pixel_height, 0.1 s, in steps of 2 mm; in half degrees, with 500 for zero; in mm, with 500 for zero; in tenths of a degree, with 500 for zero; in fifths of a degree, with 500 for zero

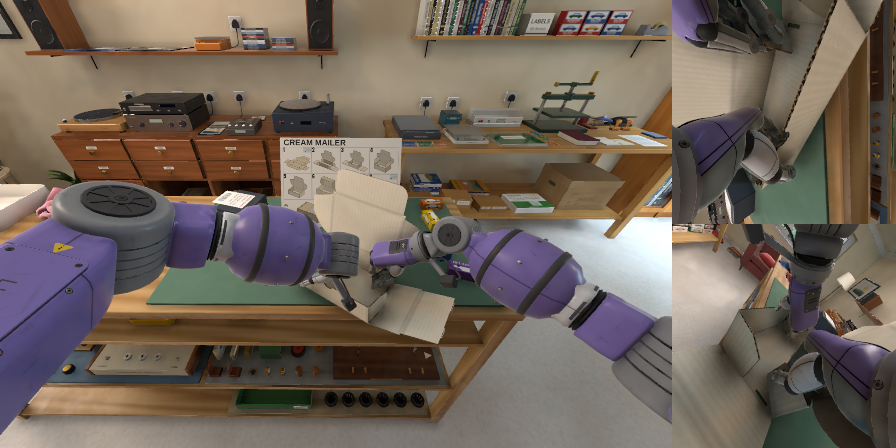R 109 486 410, -5 98 21, -96 -11 25, 0, tips 28 51 121, 17 53 124, 6 45 62, -10 44 56. L -68 491 408, -69 71 14, -51 -34 -79, 25, tips 14 -29 125, 15 -95 125, 6 -43 74, -10 -40 66. Base. Head 0 38. Camera 1372, 0 61 79, 100 0 0

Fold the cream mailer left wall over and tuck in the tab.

R379279439499500500500t493531480i509463475m500500500r500500500 L305280437499498502489t502493501i500509501m500500500r500500500 B500500500 E499500
